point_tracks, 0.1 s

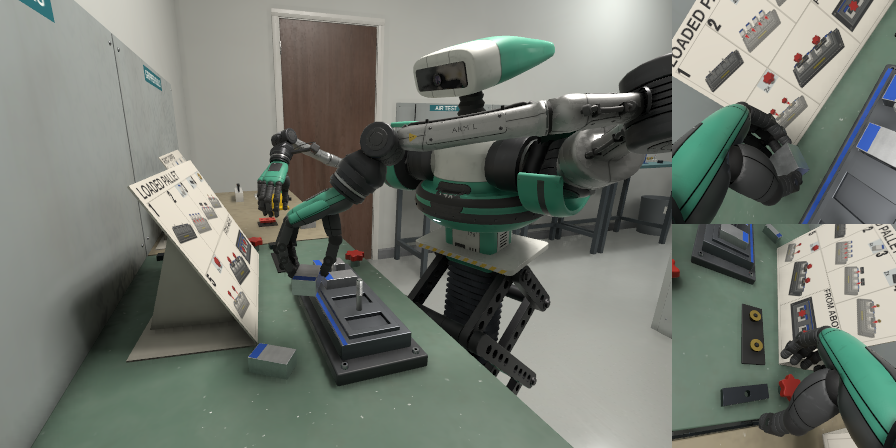R -162 -43 998, 1 97 26, -19 26 -95, 71, tips 15 4 125, 21 91 126, 4 90 125, -12 91 122, -27 89 109. L -42 69 554, -5 98 18, 98 8 -19, 31, tips 16 -24 124, 20 -70 125, 4 -70 125, -12 -68 122, -28 -68 109. Base. Camera 335, 0 -96 -26
0: (276.9, 166.4, 0.967)
1: (284.3, 204.8, 1.042)
2: (273.3, 211.7, 0.955)
3: (0.015, 0.004, 0.125)
4: (0.021, 0.091, 0.126)
5: (0.004, 0.090, 0.125)
6: (-0.012, 0.091, 0.122)
7: (-0.027, 0.089, 0.109)
10: (311.7, 191.5, 0.532)
11: (324.4, 267.8, 0.549)
12: (294.0, 264.5, 0.558)
13: (0.016, -0.024, 0.124)
14: (0.020, -0.070, 0.125)
15: (0.004, -0.070, 0.125)
16: (-0.012, -0.068, 0.122)
17: (-0.028, -0.068, 0.109)
base: (0.000, 0.000, 0.000)

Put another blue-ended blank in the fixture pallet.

0: (276.9, 166.3, 0.967)
1: (284.3, 204.7, 1.042)
2: (273.3, 211.6, 0.955)
7: (-0.028, 0.092, 0.108)
10: (333.0, 187.7, 0.545)
11: (334.5, 262.4, 0.562)
12: (316.4, 257.0, 0.579)
13: (0.016, -0.045, 0.118)
14: (0.021, -0.058, 0.122)
15: (0.004, -0.065, 0.123)
16: (-0.012, -0.065, 0.121)
